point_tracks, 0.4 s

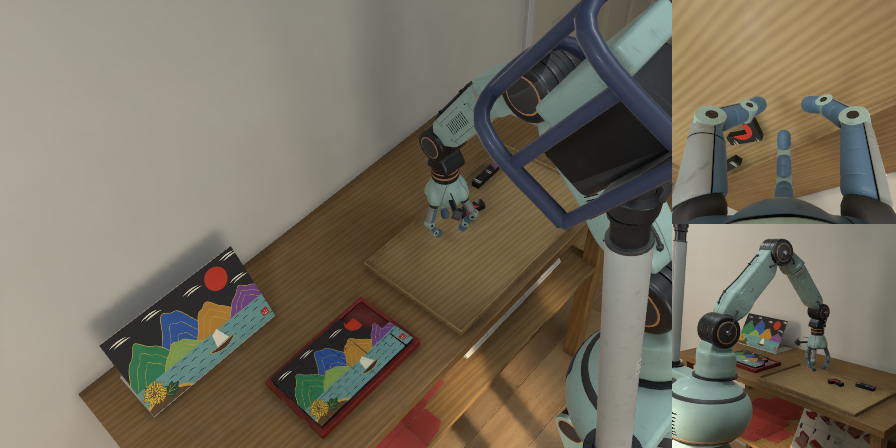R 259 -1 1547, 17 68 71, -91 -16 37, 47, tips 0 -31 146, 27 15 146, -27 16 146. Base. Camera 1221, -13 -68 -73
0: (445.1, 184.7, 1.462)
1: (462.1, 224.9, 1.535)
2: (433.6, 220.2, 1.560)
3: (0.000, -0.031, 0.146)
4: (0.027, 0.015, 0.146)
5: (-0.027, 0.016, 0.146)
base: (0.000, 0.000, 0.000)

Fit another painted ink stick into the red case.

0: (462.6, 166.3, 1.509)
1: (476.7, 203.8, 1.589)
2: (447.8, 203.7, 1.602)
3: (0.000, -0.031, 0.147)
4: (0.028, 0.016, 0.147)
